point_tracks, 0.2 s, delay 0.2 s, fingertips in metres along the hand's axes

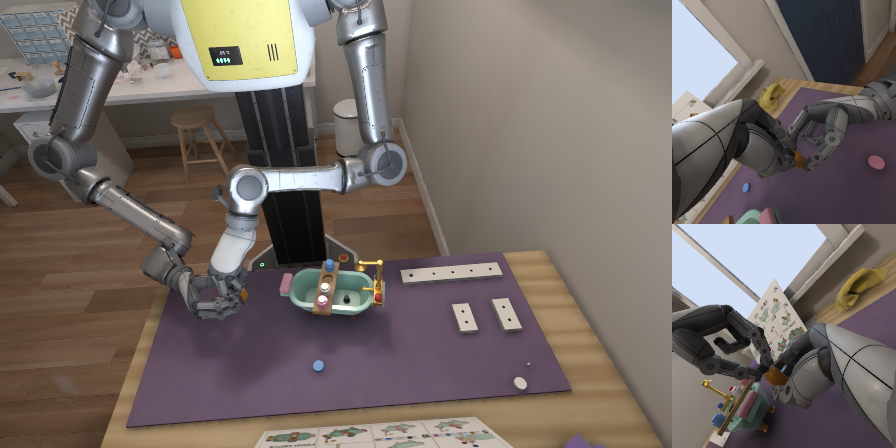R -228 164 796, 100 -2 7, 6 72 -70, 21, tips 15 29 134, 26 66 136, 7 66 136, -11 44 71. L -222 134 768, 5 69 72, 39 -68 63, 7, tips 16 -37 135, 26 -60 135, 7 -59 135, -12 -46 60. Base. Camera 780, -5 -69 -72
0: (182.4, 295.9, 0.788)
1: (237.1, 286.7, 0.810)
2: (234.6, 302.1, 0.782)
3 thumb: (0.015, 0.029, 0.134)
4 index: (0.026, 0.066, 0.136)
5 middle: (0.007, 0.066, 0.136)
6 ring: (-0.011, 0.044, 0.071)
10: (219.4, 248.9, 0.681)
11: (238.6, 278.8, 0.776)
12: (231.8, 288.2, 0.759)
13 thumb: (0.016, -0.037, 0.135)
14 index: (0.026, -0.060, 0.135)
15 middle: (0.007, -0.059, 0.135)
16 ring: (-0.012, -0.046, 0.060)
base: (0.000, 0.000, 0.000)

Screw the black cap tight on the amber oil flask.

0: (182.4, 295.9, 0.788)
1: (236.6, 290.1, 0.804)
2: (235.2, 298.5, 0.788)
3 thumb: (0.019, 0.063, 0.122)
4 index: (0.024, 0.051, 0.131)
5 middle: (0.006, 0.052, 0.129)
6 ring: (-0.011, 0.044, 0.068)
10: (219.4, 248.9, 0.681)
11: (237.7, 279.9, 0.774)
12: (232.6, 287.0, 0.761)
13 thumb: (0.013, -0.047, 0.131)
14 index: (0.024, -0.056, 0.134)
15 middle: (0.007, -0.054, 0.133)
